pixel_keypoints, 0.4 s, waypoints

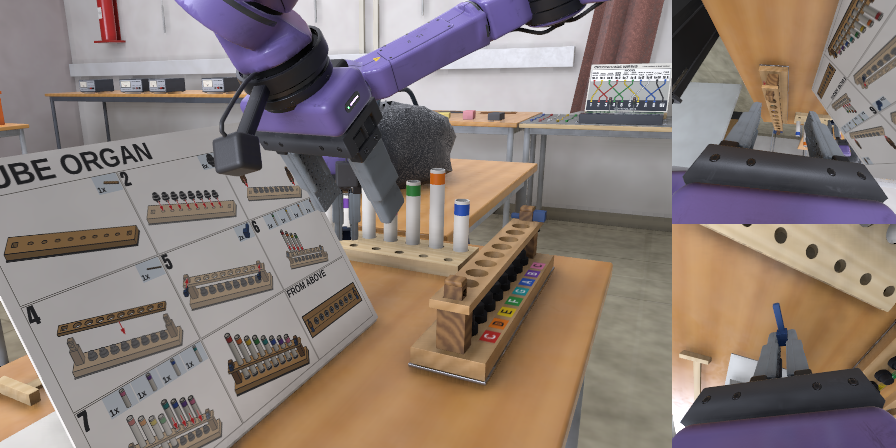R 16 11 888, 2 96 27, 100 -3 2, 13. L 17 -24 511, 39 66 64, -77 -15 63, 62. Base. Camera 330, -2 -96 -27

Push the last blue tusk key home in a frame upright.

R565353392559483390571481398 L460296500 B500500500
